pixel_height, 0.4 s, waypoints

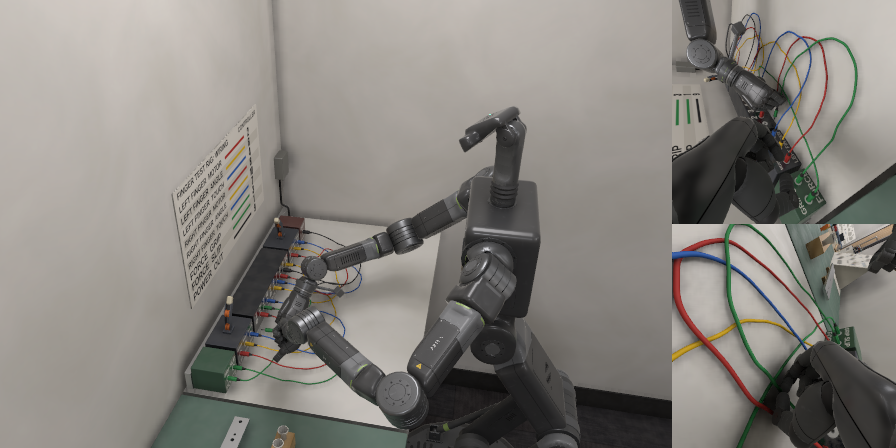R -167 1296 1462, -42 91 8, -17 1 -98, 0, tips 17 37 107, 19 51 108, 7 44 64, -10 41 58, -21 40 52. L -169 1165 1234, -63 78 -1, -22 -20 -95, 7, tips 17 -31 106, 18 -63 108, 6 -43 74, -10 -40 66, -21 -39 60. Base. Camera 1296, -1 53 85, 100 1 0

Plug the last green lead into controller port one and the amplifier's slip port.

R286332005500500500501t501511494i502490494m500501499r499501498l500501499 L277354131500500500499t500500500i500500499m500500500r500500500l500500500 B500500500
